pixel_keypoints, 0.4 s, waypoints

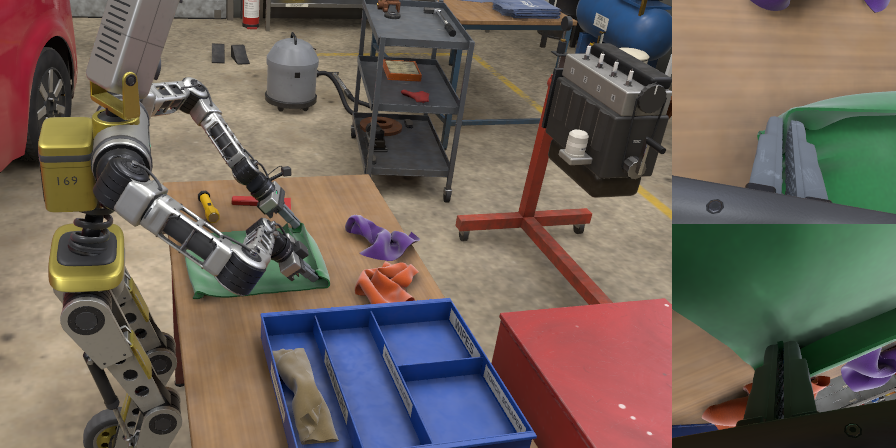R -61 133 2018, 57 53 63, -20 -65 73, 3. L -117 -4 2236, 63 68 37, -1 49 -87, 5. Base. Camera 1130, 7 -87 -49

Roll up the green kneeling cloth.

R447540500476579501475573499 L431454500458502499459493502 B500500500
